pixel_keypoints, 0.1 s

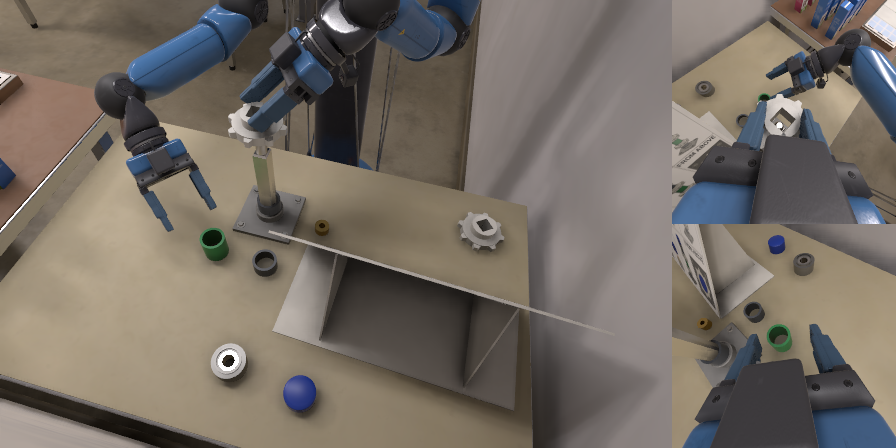R -260 -18 703, 45 87 18, -79 48 -37, 70. L -122 -174 604, -76 54 36, -32 -79 51, 49. Base. Camera 689, 6 -56 -83

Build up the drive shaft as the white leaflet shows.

R318392500377466500330502500 L477247501415310496423347505 B500500500
